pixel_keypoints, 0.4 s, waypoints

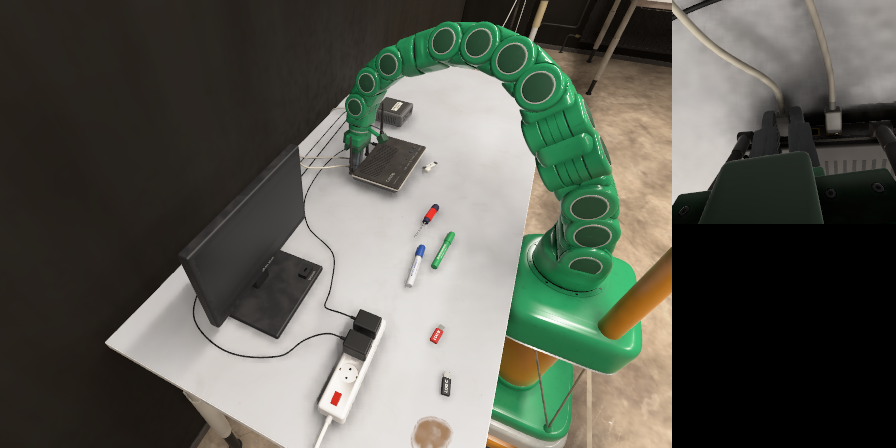R 63 -190 1220, -7 78 62, 48 -52 71, 13. Camera 764, 0 -70 -71

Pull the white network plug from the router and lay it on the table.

R525365498516415504518411496
